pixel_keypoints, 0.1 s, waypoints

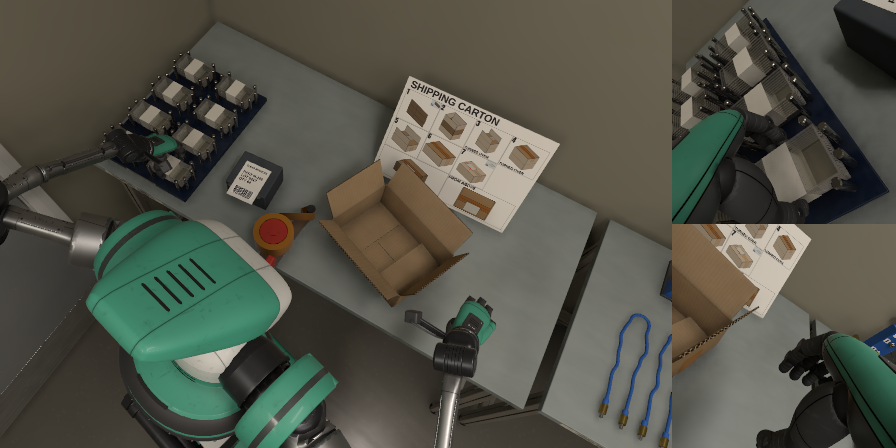R 263 211 1099, 1 31 95, 63 -74 24, 62, tips 15 8 125, 21 86 125, 4 86 126, -13 86 122, -27 88 109. L -455 -158 1405, -12 48 87, -48 74 -47, 50, tips 15 -15 124, 23 -80 125, 6 -80 125, -10 -41 58, -21 -39 53. Base. Camera 2122, 8 -42 -91

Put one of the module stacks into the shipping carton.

R634631501608668499632620501t500500500i500500500m500499500r500500500l500499500 L325365484327417488340396483t501483497i499509499m500510498r500499498l500499499 B500500500
